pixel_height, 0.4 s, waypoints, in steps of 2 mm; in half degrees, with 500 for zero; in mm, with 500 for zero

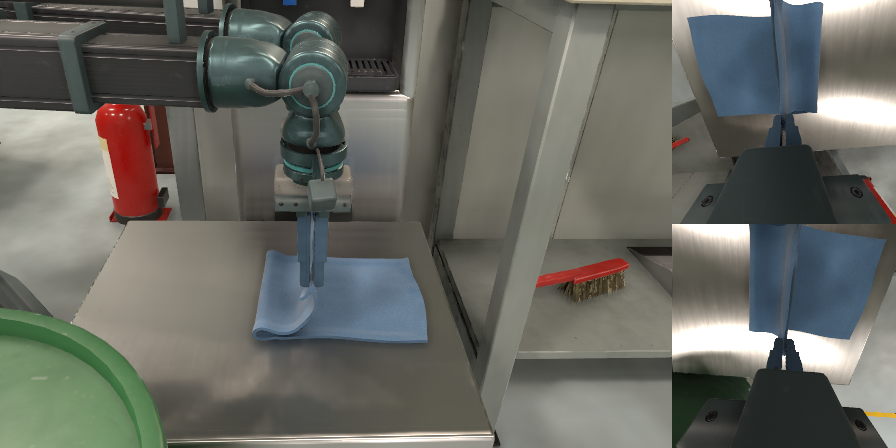R -18 382 509, -1 100 0, 100 1 4, 5. L -23 381 656, 0 100 0, -100 0 -5, 5. Camera 909, 2 52 85, 100 -3 0

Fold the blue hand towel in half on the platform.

R324274264500500500501 L324212264500500500501
